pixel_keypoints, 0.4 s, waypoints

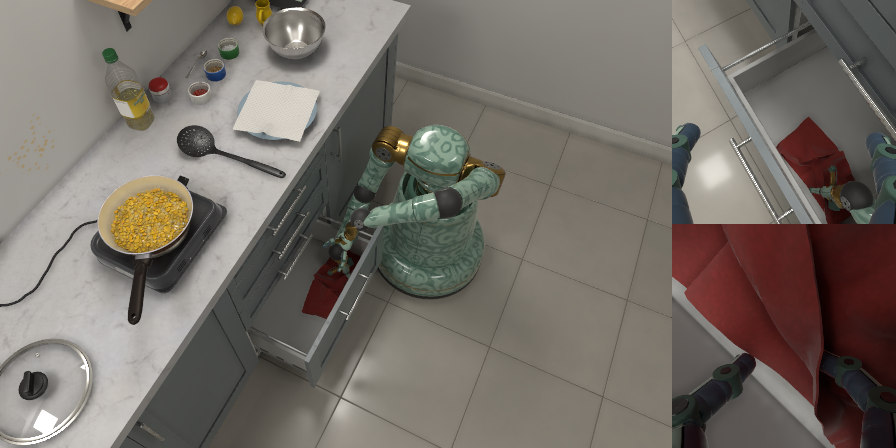R 51 218 2219, 27 66 70, -42 -58 70, 29, tips 0 -20 97, 0 19 97. L -11 104 1725, -50 68 54, -47 -73 49, 83, tips 0 48 97, 0 -48 97. Camera 2193, -3 -54 -84

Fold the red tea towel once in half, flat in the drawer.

R504552500513584503510577498t500509498i500488497 L515510500t500499500i500500500
